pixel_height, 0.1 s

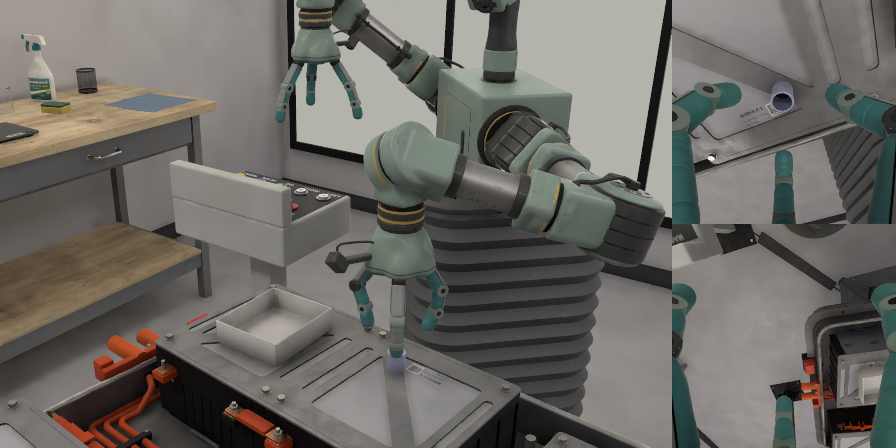R -37 324 1374, 0 100 0, 16 0 -99, 142, tips 0 -82 147, 71 41 147, -71 41 147. L 82 504 867, 0 100 0, -81 0 58, 77, tips 0 46 147, 41 -24 147, -40 -24 147. Camera 681, 0 38 93, 100 0 0

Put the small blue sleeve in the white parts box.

R315108357500500500500 L396335166500500500491t500496500i493504500m504503500
